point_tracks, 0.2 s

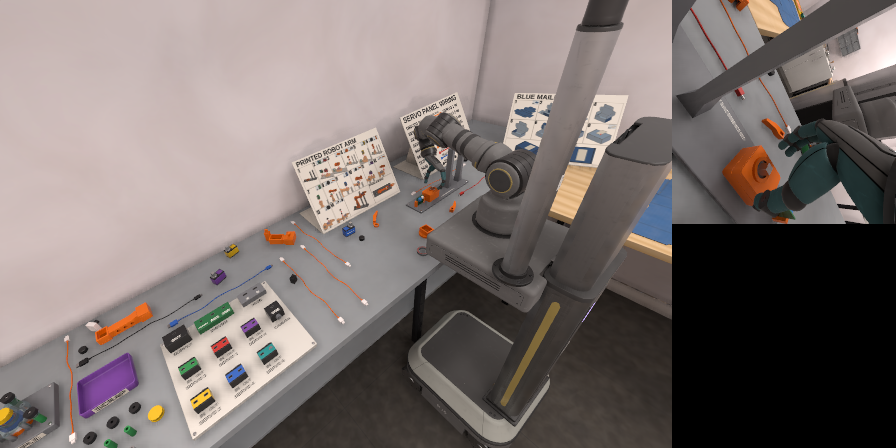R 405 -168 1285, -15 89 44, 61 43 -66, 57, tips 13 4 105, 20 74 106, 6 74 105. Base. Camera 785, -11 -78 -62
0: (440.7, 154.6, 1.232)
1: (424.7, 179.7, 1.311)
2: (439.9, 186.1, 1.259)
3: (0.013, 0.004, 0.105)
4: (0.020, 0.074, 0.106)
5: (0.006, 0.074, 0.105)
base: (0.000, 0.000, 0.000)

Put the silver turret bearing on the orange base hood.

0: (436.1, 157.4, 1.195)
1: (421.0, 184.1, 1.274)
2: (438.8, 190.0, 1.216)
3: (0.013, 0.001, 0.105)
4: (0.020, 0.077, 0.106)
5: (0.006, 0.077, 0.105)
